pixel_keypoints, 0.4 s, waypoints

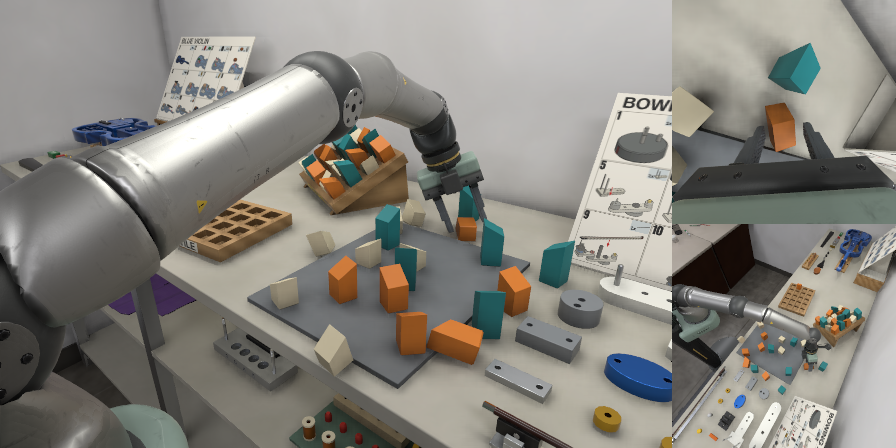R 250 -8 905, 41 85 33, 90 -33 -27, 54. Base. Camera 406, -4 -91 -41

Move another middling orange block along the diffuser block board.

R607412501609504501646485501 B500500500
